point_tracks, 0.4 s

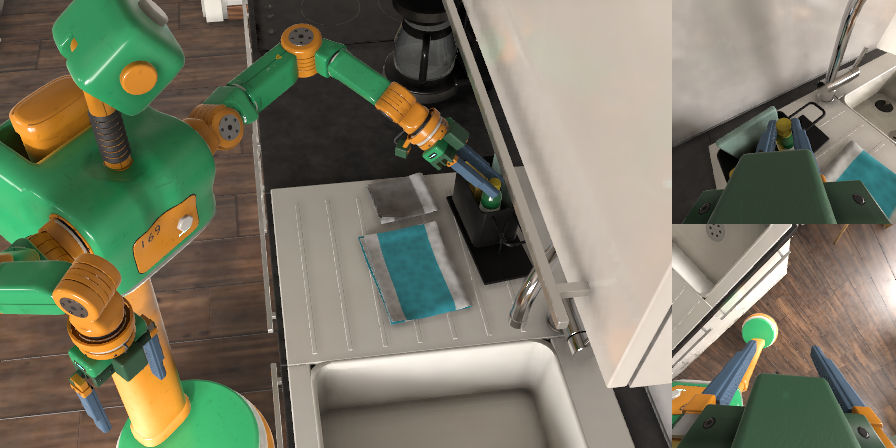R -252 210 1004, 0 64 77, -62 60 -50, 80. L 275 -68 1425, 77 59 25, -36 72 -60, 21. Camera 1195, 0 -64 -77
0: (109.2, 342.8, 0.911)
1: (159.5, 366.2, 1.029)
2: (98.9, 424.1, 0.978)
10: (442.0, 141.3, 1.395)
11: (489.7, 191.8, 1.413)
12: (495.4, 175.8, 1.437)

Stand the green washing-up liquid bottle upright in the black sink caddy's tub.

0: (108.8, 342.8, 0.911)
1: (159.3, 366.2, 1.029)
2: (98.7, 424.1, 0.978)
10: (440.8, 146.6, 1.405)
11: (489.6, 192.6, 1.429)
12: (492.4, 184.7, 1.441)
